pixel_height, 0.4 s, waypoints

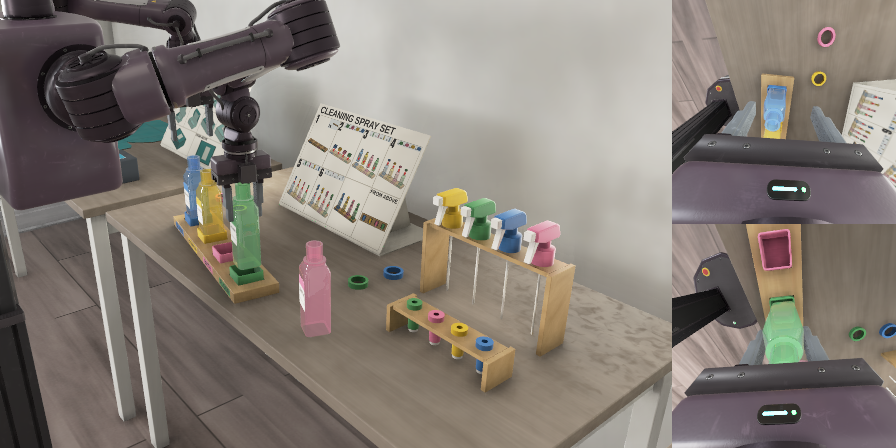R -188 508 1234, 0 100 0, 89 0 45, 50. L -360 442 1593, 0 100 0, 88 0 48, 80. Base. Camera 679, 0 40 92, 100 0 0

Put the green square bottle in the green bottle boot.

R241211171500498500490 L191132236 B500500500
